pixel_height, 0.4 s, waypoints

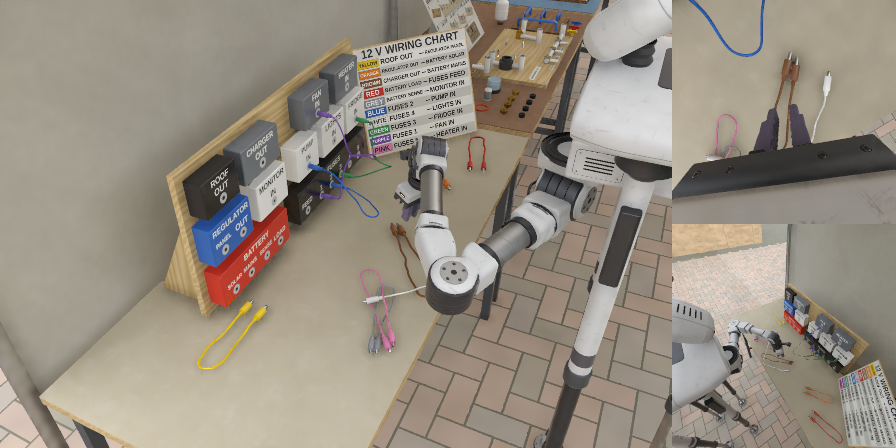R 147 938 1249, -17 96 23, 79 -1 61, 16. Base. Camera 1051, -3 61 79, 100 4 0

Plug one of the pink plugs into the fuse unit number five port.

R398213138495462494500 B500500500
